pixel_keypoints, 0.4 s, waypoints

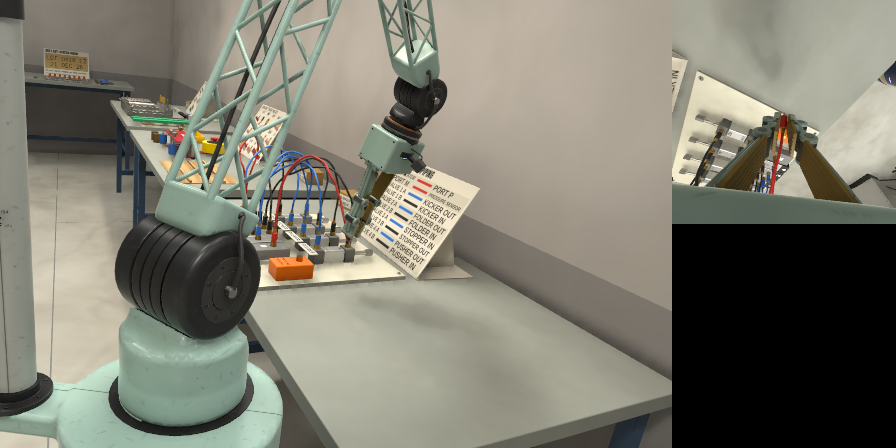R 42 6 1240, -40 84 36, -61 4 -79, 13. Base. Camera 534, 13 -95 -29

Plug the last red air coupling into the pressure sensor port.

R511468523479503536474506545 B500500500
